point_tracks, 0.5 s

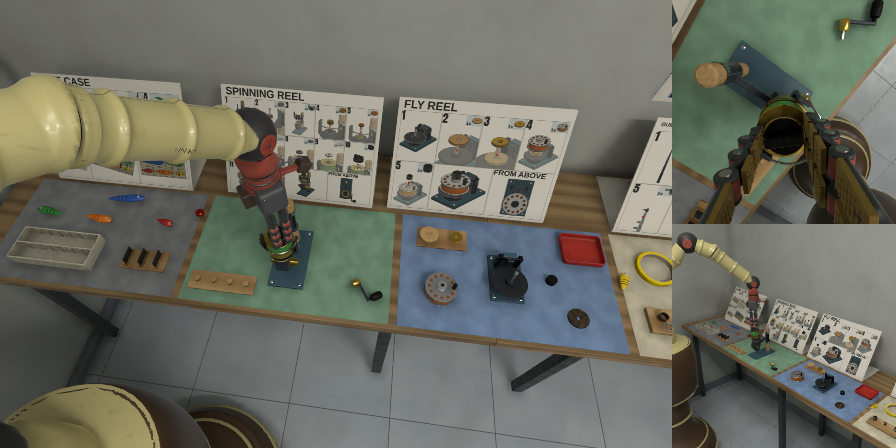R -126 13 859, 3 54 84, 51 72 -48, 40. Base. Camera 932, -2 -55 -84
0: (266.0, 195.0, 0.758)
1: (269.4, 219.0, 0.874)
2: (281.9, 239.4, 0.845)
base: (0.000, 0.000, 0.000)

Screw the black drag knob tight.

0: (265.7, 194.8, 0.759)
1: (279.3, 219.4, 0.872)
2: (271.3, 238.9, 0.846)
